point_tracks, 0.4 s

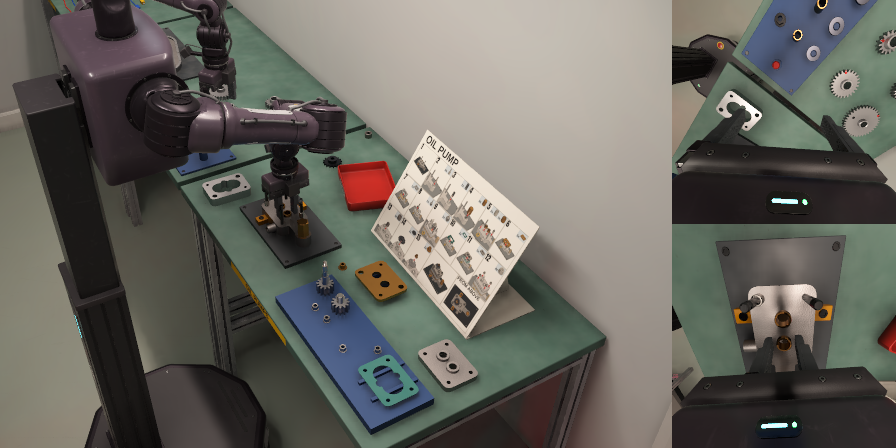R -125 -33 1972, 0 77 63, 84 -34 42, 31. L -315 -326 2109, 0 77 64, 43 -58 70, 110. Base. Camera 1256, 0 -77 -63
0: (283.9, 171.8, 1.895)
1: (277.4, 213.4, 1.961)
2: (294.6, 206.7, 1.982)
10: (215.4, 64.3, 2.033)
11: (232.2, 93.0, 2.155)
12: (207.1, 115.3, 2.064)
base: (0.000, 0.000, 0.000)

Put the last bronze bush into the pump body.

0: (283.6, 168.4, 1.890)
1: (277.0, 210.3, 1.955)
2: (294.3, 203.6, 1.976)
10: (215.4, 64.3, 2.033)
11: (232.3, 92.9, 2.154)
12: (207.1, 115.3, 2.064)
